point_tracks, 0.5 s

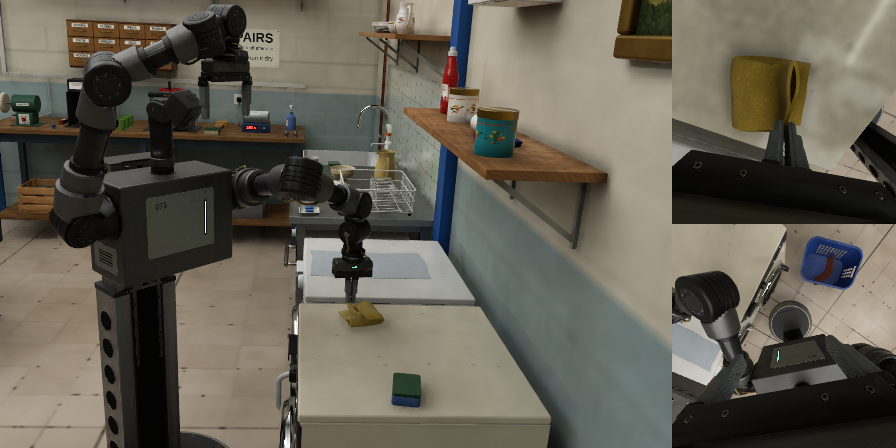R -263 -268 1515, -4 96 29, -67 19 -72, 110. L 43 218 1870, -5 96 29, -97 2 -23, 4. Camera 806, 4 -96 -29
0: (224.8, 59.3, 1.480)
1: (246.1, 109.4, 1.561)
2: (203.0, 112.7, 1.468)
10: (351.9, 258.7, 1.835)
11: (345.5, 297.1, 1.867)
12: (353.5, 296.7, 1.873)

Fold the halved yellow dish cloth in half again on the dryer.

0: (225.0, 59.3, 1.480)
1: (246.3, 109.4, 1.562)
2: (203.2, 112.7, 1.468)
10: (345.3, 266.3, 1.837)
11: (337.1, 304.7, 1.868)
12: (349.7, 303.9, 1.877)
